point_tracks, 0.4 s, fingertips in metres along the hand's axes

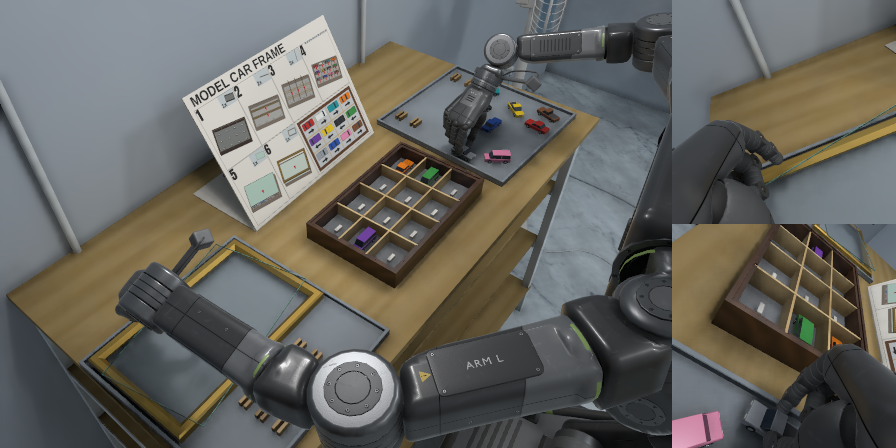R 296 -177 1351, 2 71 71, -73 49 -47, 5, tips 15 33 124, 15 62 125, 6 43 73, -10 40 65, -22 39 58. L -269 136 960, 19 49 85, 82 39 -41, 55, tips 15 1 124, 15 -94 125, 6 -44 74, -10 -40 66, -22 -39 60. Base. Camera 868, -1 -71 -71
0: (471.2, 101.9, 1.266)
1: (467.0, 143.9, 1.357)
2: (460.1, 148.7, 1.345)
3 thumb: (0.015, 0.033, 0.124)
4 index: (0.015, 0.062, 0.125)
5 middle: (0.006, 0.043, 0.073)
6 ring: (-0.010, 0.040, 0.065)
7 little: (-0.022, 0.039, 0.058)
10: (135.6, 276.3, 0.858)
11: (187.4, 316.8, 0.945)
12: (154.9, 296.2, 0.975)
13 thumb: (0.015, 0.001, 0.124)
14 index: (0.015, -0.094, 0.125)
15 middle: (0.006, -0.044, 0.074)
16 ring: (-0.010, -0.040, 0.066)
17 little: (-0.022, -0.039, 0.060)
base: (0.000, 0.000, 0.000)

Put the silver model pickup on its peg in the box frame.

0: (469.0, 88.9, 1.232)
1: (463.7, 133.3, 1.322)
2: (458.6, 137.3, 1.312)
3 thumb: (0.016, 0.045, 0.120)
4 index: (0.017, 0.049, 0.121)
5 middle: (0.006, 0.044, 0.069)
6 ring: (-0.010, 0.040, 0.061)
7 little: (-0.021, 0.040, 0.054)
10: (135.6, 276.2, 0.858)
11: (187.4, 316.6, 0.945)
12: (155.0, 296.1, 0.975)
13 thumb: (0.015, 0.001, 0.125)
14 index: (0.015, -0.095, 0.126)
15 middle: (0.006, -0.043, 0.073)
17 little: (-0.021, -0.039, 0.060)
